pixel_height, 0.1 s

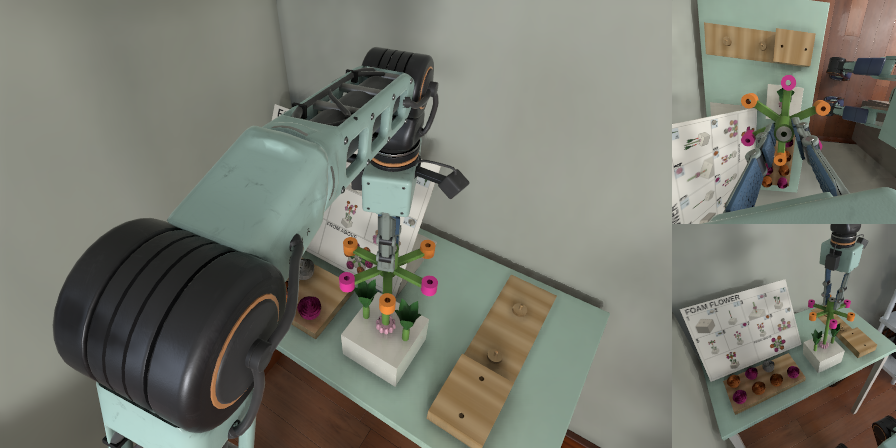R 49 542 449, 0 100 0, -25 0 -97, 29. Base. Camera 842, -4 73 68, 100 6 0

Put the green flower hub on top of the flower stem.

R387252295500500500471 B500500500
